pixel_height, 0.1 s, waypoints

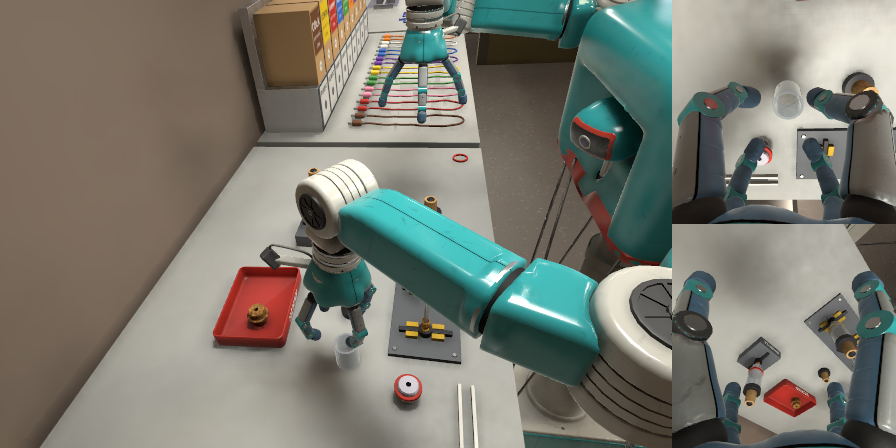R 129 308 726, 0 100 0, -16 0 -99, 126, tips 0 -73 123, 72 0 123, 0 72 123, -72 0 123. L -45 462 355, -10 99 1, -53 -6 84, 54, tips 0 34 123, 34 0 123, 0 -34 123, -34 0 123. Base. Camera 564, -6 63 78, 99 10 0

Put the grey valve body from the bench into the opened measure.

R421099257500500500500 L362330105499500495499t500500500i500500500m500500500r500500500 B500500500
